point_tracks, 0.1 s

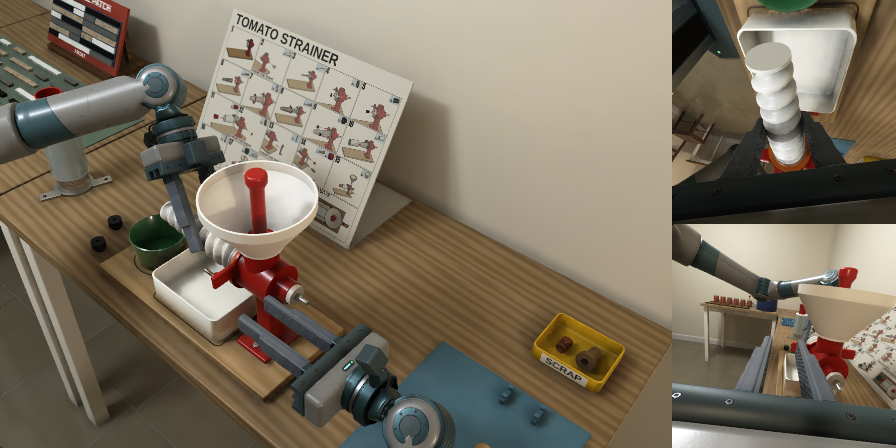R -100 122 887, -76 -43 49, 66 -48 58, 35. L -206 27 1098, 30 95 4, 62 -23 75, 51. Base. Camera 888, 2 -76 -65
0: (327.3, 363.5, 0.828)
1: (244.3, 326.8, 0.871)
2: (274.0, 303.8, 0.903)
10: (186.8, 169.2, 1.093)
11: (225.4, 234.0, 1.125)
12: (192.4, 244.6, 1.071)
base: (0.000, 0.000, 0.000)

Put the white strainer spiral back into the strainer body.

0: (327.4, 363.8, 0.827)
1: (244.3, 327.0, 0.871)
2: (274.0, 304.0, 0.902)
10: (186.9, 167.9, 1.089)
11: (224.4, 233.3, 1.116)
12: (196.1, 242.6, 1.070)
